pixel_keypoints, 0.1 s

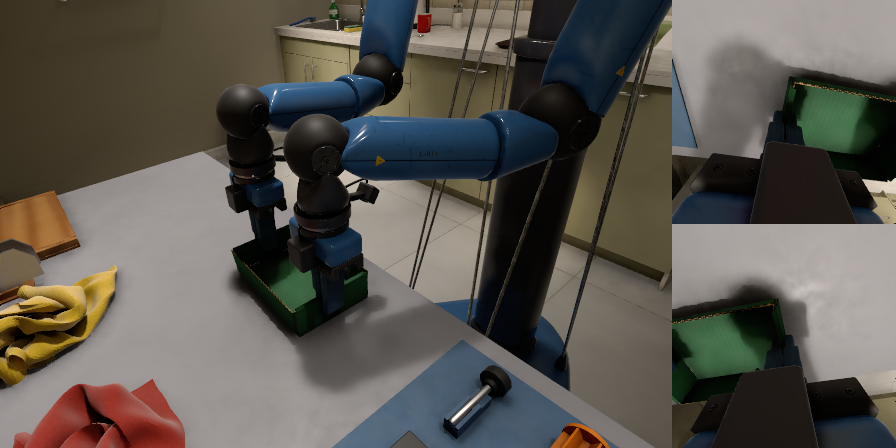R -120 29 703, 5 84 53, -60 -40 69, 5. L -9 105 574, 5 85 53, -60 -40 69, 7. Base. Camera 1229, -6 -84 -53

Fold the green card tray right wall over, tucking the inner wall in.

R421446516435541517429534512 L489517514490615511499627517 B500500500
